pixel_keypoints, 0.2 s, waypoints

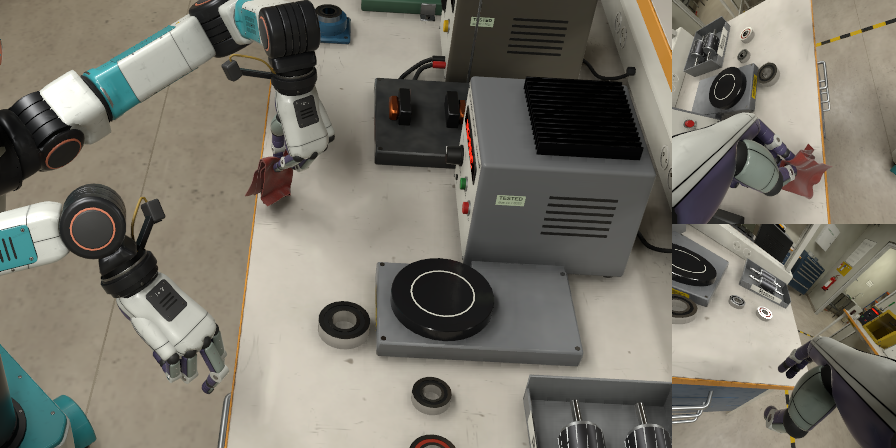R -173 170 1230, -4 74 67, 86 37 -36, 50, tips 15 15 122, 24 80 123, 6 80 123, -9 31 78, -18 32 70. L -80 -92 1554, -29 42 86, -49 -84 25, 0, tips 16 -39 122, 24 -51 120, 5 -49 123, -8 -29 64, -17 -31 57. Camera 1075, 5 -74 -67

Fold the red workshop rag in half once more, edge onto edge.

R348607500328692501378731499t500500500i500500500m500499500r500500499l500500501 L459344503427403497435417499t502477490i496511495m500511494r500501499l500500501
